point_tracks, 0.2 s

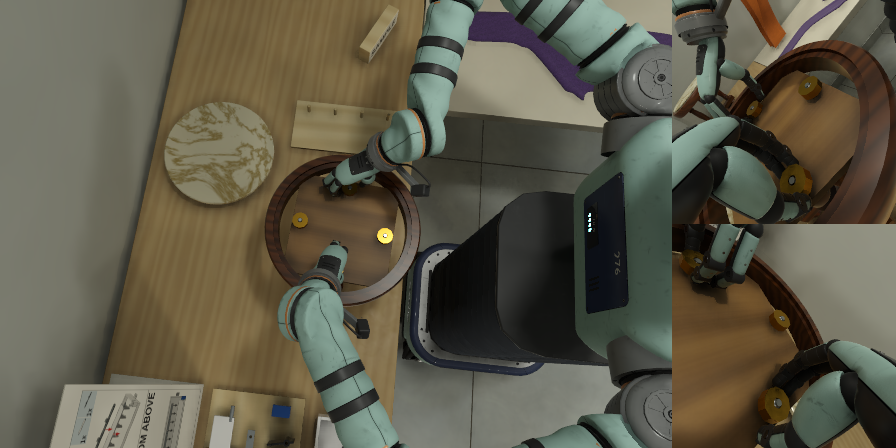R 27 -68 902, -2 25 97, -99 15 -6, 35, tips 9 16 104, 21 63 105, 6 64 105. L -2 80 861, -2 25 97, -23 94 -25, 22, tips 12 -21 105, 20 -56 106, 5 -56 105. Base. Camera 1841, 2 -25 -97
0: (352.9, 162.4, 0.786)
1: (364.0, 184.1, 0.904)
2: (334.7, 188.4, 0.901)
3: (0.009, 0.016, 0.104)
4: (0.021, 0.063, 0.105)
5: (0.006, 0.064, 0.105)
10: (334.7, 255.9, 0.745)
11: (330.8, 280.1, 0.856)
12: (336.3, 256.9, 0.866)
13: (0.012, -0.021, 0.105)
14: (0.020, -0.056, 0.106)
15: (0.005, -0.056, 0.105)
base: (0.000, 0.000, 0.000)

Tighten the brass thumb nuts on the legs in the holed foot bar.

0: (352.8, 162.6, 0.786)
1: (364.2, 184.4, 0.903)
2: (334.3, 188.8, 0.900)
3: (0.012, 0.015, 0.104)
4: (0.020, 0.063, 0.105)
10: (334.8, 256.2, 0.745)
11: (331.9, 276.2, 0.858)
12: (335.4, 261.2, 0.865)
13: (0.014, -0.027, 0.104)
14: (0.019, -0.052, 0.105)
15: (0.005, -0.054, 0.104)
